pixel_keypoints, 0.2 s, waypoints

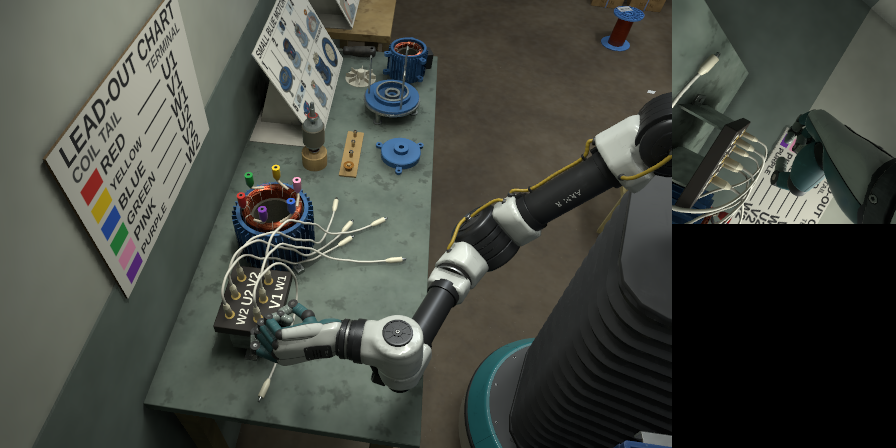R -111 147 834, -64 -49 60, -76 51 -40, 13, tips 18 27 106, 17 67 108, 7 44 74, -10 40 66, -22 39 60. Base. Camera 911, 0 -64 -77

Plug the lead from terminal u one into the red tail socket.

R475707495441626500422646498t500500500i500501500m500500499r500500500l501500500
